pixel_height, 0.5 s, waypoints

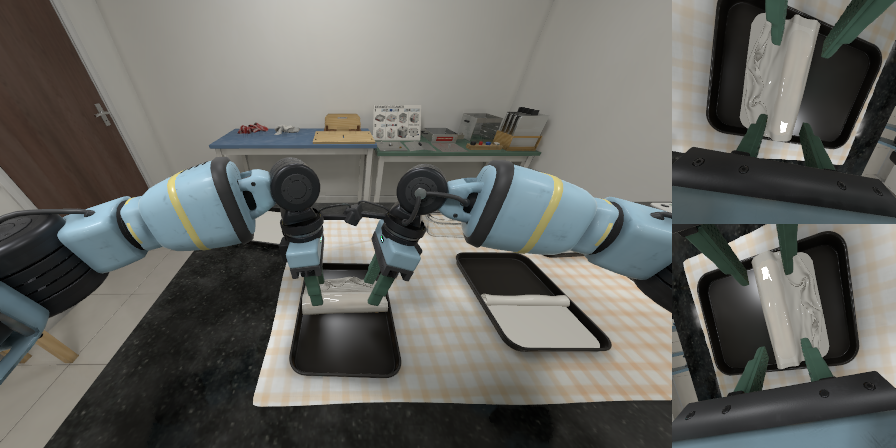R 71 349 283, -29 95 -14, -1 14 99, 46. L -35 347 281, 14 98 -14, 1 -14 -99, 46. Base. Head 0 35. Camera 401, 0 57 82, 100 0 0

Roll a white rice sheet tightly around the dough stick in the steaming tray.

R373290043496499497500 L316291044497500502500 B500500500
